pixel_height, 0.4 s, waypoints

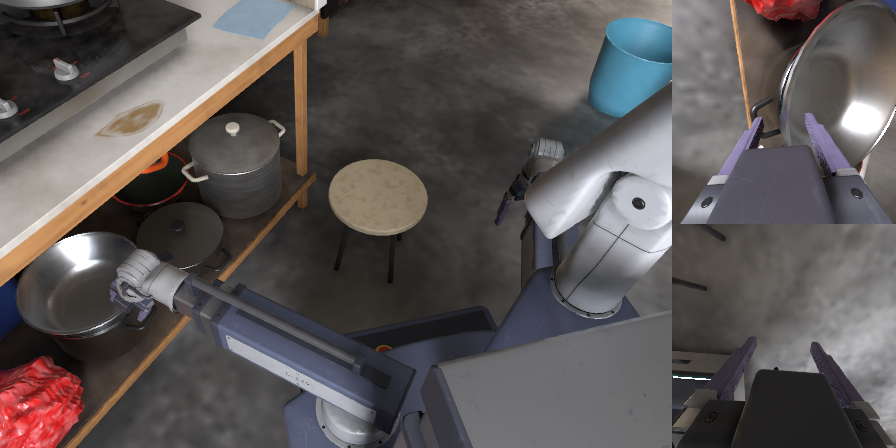R 524 1011 866, 0 100 0, 97 0 24, 80. L -418 988 558, -38 90 19, -81 -43 41, 61. Camera 1155, 3 77 63, 100 -4 0

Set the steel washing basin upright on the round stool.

R512218141 L128306164500500500500
